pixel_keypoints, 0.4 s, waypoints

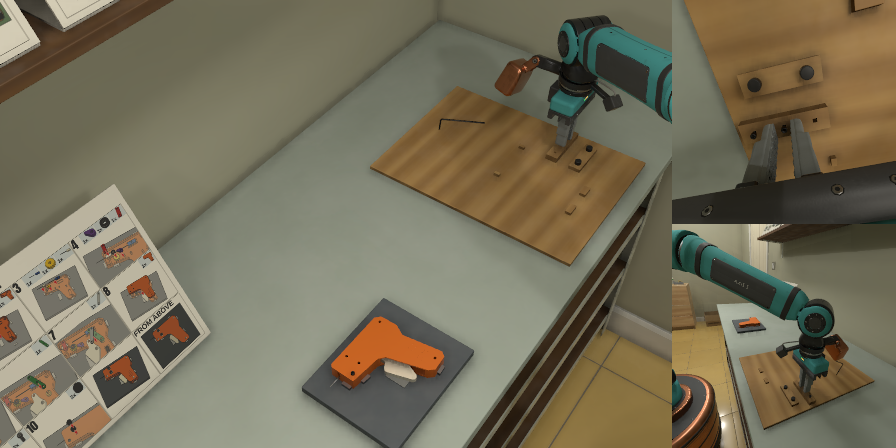R 460 -176 1551, 4 69 72, -62 58 -52, 15. Camera 1060, -4 -69 -73

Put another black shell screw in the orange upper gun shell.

R737298502
